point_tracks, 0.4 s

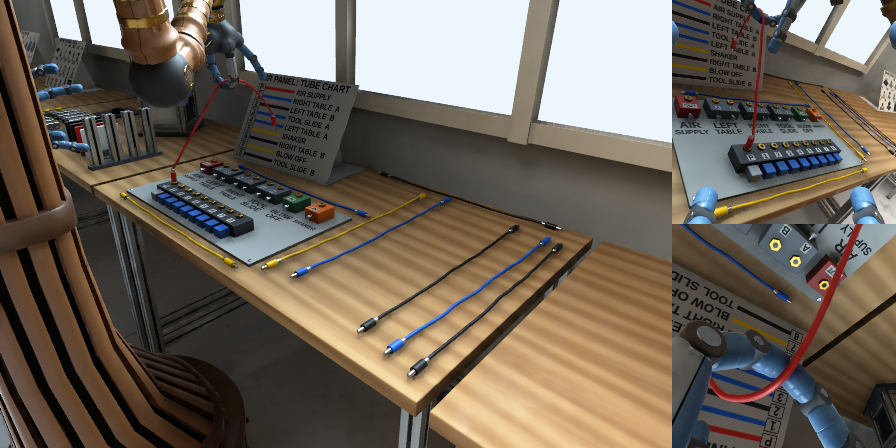R -304 -371 1293, 0 76 65, -64 -50 59, 0, tips 0 -7 163, 121 0 174, 1 7 163, -121 0 175. L -663 -279 1169, 98 -10 16, 4 -71 -70, 195, tips 0 110 179, 110 0 179, 0 -109 179, -109 0 179. Camera 505, 0 -90 -44
0: (216.7, 42.6, 1.216)
1: (225.7, 88.2, 1.287)
2: (222.0, 85.8, 1.299)
3: (0.000, -0.007, 0.163)
4: (0.121, 0.000, 0.174)
5: (0.001, 0.007, 0.163)
6: (-0.121, 0.000, 0.175)
10: (13.3, 113.1, 1.150)
11: (49.8, 69.1, 1.094)
12: (80.9, 145.9, 1.245)
13: (0.000, 0.110, 0.179)
14: (0.110, 0.000, 0.179)
15: (0.000, -0.109, 0.179)
16: (-0.109, 0.000, 0.179)

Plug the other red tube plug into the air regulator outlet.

0: (226.3, 47.2, 1.180)
1: (234.4, 94.0, 1.250)
2: (232.5, 91.1, 1.264)
3: (0.000, -0.004, 0.161)
4: (0.122, 0.000, 0.174)
5: (0.000, 0.002, 0.159)
15: (0.000, -0.110, 0.179)
16: (-0.110, 0.000, 0.179)
